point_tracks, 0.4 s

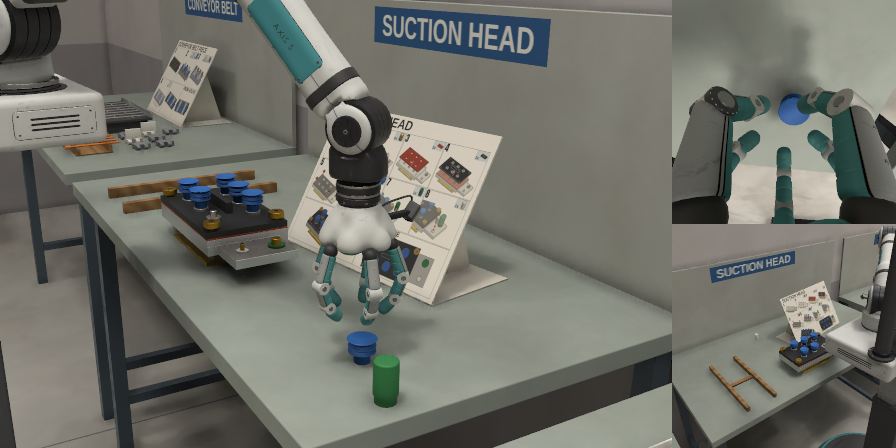R 30 112 1078, 0 95 32, -29 30 -91, 56, tips 0 -36 147, 34 -11 146, 21 29 147, -21 29 147, -34 -11 146. Base. Camera 526, 0 -95 -31
0: (357.0, 221.5, 1.039)
1: (363.3, 292.6, 1.112)
2: (348.7, 314.3, 1.043)
3: (0.000, -0.036, 0.147)
4: (0.034, -0.011, 0.146)
5: (0.021, 0.029, 0.147)
6: (-0.021, 0.029, 0.147)
7: (-0.034, -0.011, 0.146)
base: (0.000, 0.000, 0.000)

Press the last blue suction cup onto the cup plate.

0: (361.5, 226.8, 1.028)
1: (368.0, 298.7, 1.100)
2: (353.6, 320.7, 1.031)
3: (0.000, -0.036, 0.146)
7: (-0.035, -0.011, 0.146)
